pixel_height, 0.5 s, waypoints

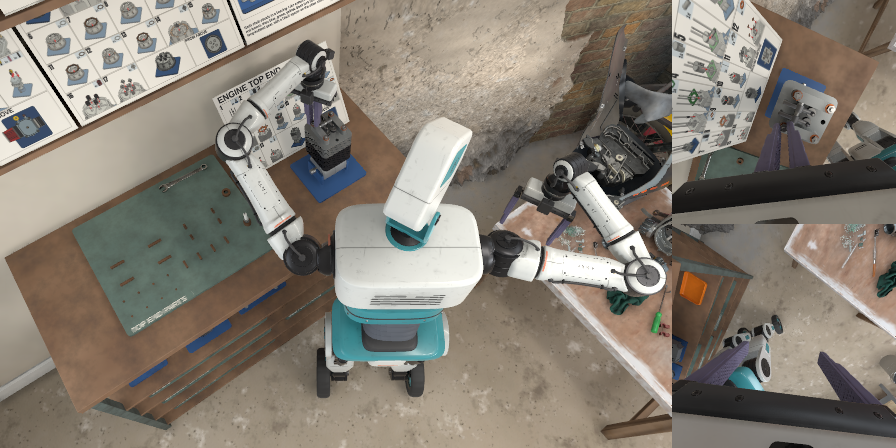R 569 1286 634, -10 98 -18, 87 0 -49, 128. L -44 1201 947, 0 100 1, 92 0 -40, 12. Base. Camera 1465, 2 89 45, 100 -2 0

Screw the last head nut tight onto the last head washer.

R526228179 L313120265500625501488 B500500500
